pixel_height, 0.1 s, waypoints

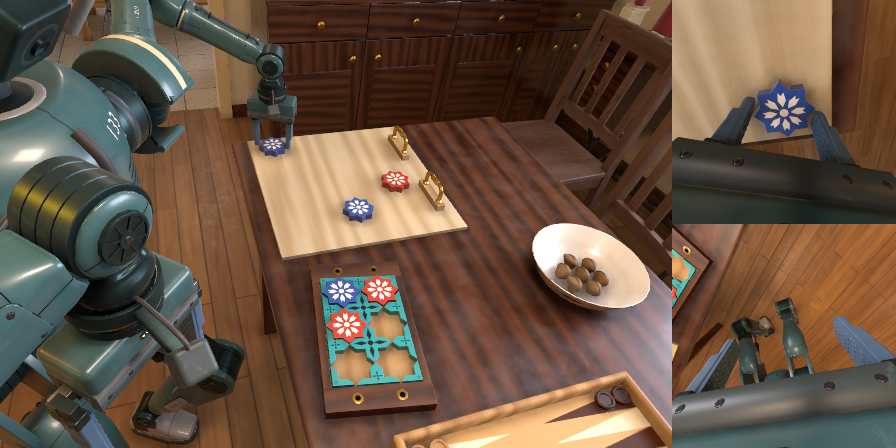R -137 412 211, 0 100 0, -42 0 -91, 110. L -107 667 1004, 0 100 0, -99 0 10, 67. Base. Camera 701, 5 68 73, 100 -8 0

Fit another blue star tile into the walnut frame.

R150385290500499500500 L272140035500500499489 B500500500
